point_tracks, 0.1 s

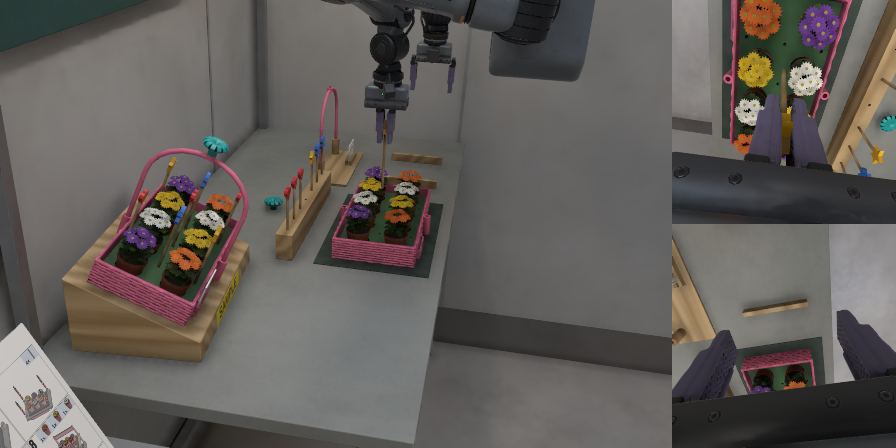R 271 -390 2096, -3 90 44, 98 11 -17, 93. L 113 -201 1711, -2 91 42, -98 -11 18, 11. Base. Camera 834, 3 -90 -43
0: (433.9, 43.0, 2.044)
1: (410.4, 83.9, 2.106)
2: (450.4, 87.1, 2.087)
10: (386.6, 85.1, 1.660)
11: (377.2, 135.6, 1.713)
12: (390.6, 136.8, 1.708)
base: (0.000, 0.000, 0.000)

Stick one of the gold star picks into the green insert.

0: (433.9, 42.9, 2.044)
1: (410.4, 83.8, 2.106)
2: (450.4, 87.0, 2.087)
10: (405.2, 93.5, 1.647)
11: (398.2, 144.6, 1.697)
12: (406.9, 145.3, 1.694)
